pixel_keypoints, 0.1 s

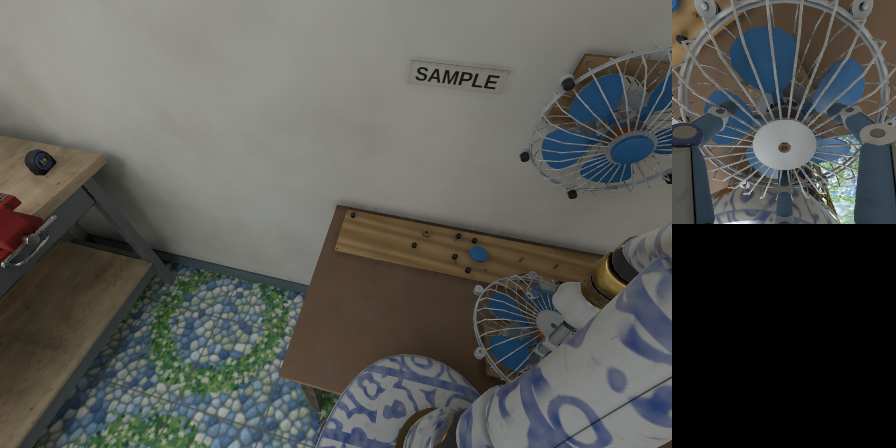R 434 210 625, 0 63 78, 26 75 -61, 111, tips 0 -66 147, 53 31 147, -53 32 147. Base. Camera 1547, 0 -63 -78

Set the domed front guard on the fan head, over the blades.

R748617505690610507736706501t500501500i501500500m499499500 B500500500
